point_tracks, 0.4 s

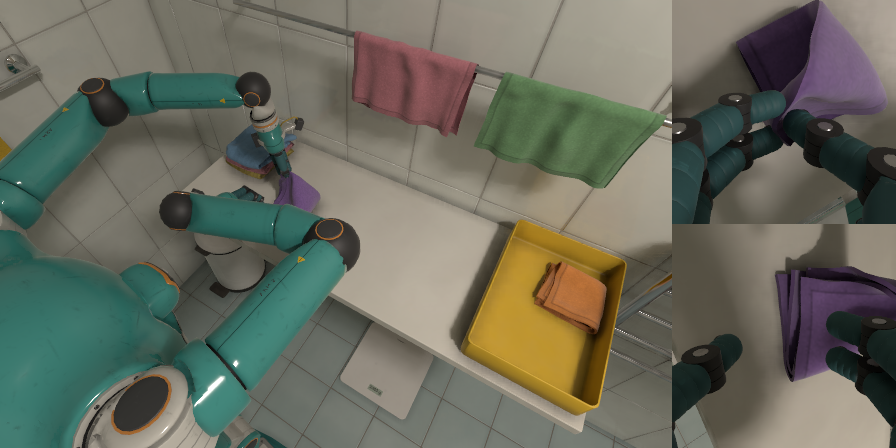R -210 -27 924, 33 -1 94, 48 -86 -18, 49, tips 0 -34 146, 12 32 147, -12 33 147. L -131 -135 974, 17 61 78, 33 71 -62, 0, tips 0 8 144, 12 -7 145, -12 -7 145. Base. Camera 1667, -2 -61 -79
0: (217.9, 211.0, 0.811)
1: (242.3, 224.2, 0.930)
2: (254.8, 199.5, 0.918)
3: (0.000, -0.034, 0.146)
4: (0.012, 0.032, 0.147)
5: (-0.012, 0.033, 0.147)
10: (269.3, 132.8, 0.880)
11: (284.6, 172.4, 0.967)
12: (282.7, 167.5, 0.980)
13: (0.000, 0.008, 0.144)
14: (0.012, -0.007, 0.145)
15: (-0.012, -0.007, 0.145)
base: (0.000, 0.000, 0.000)

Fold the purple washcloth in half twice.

0: (217.9, 211.0, 0.811)
1: (242.3, 224.3, 0.931)
2: (254.9, 199.4, 0.918)
3: (0.000, -0.033, 0.146)
10: (274.0, 135.0, 0.894)
11: (287.9, 173.3, 0.983)
12: (287.6, 167.9, 0.995)
13: (0.000, -0.001, 0.140)
14: (0.012, -0.001, 0.143)
15: (-0.012, -0.001, 0.143)
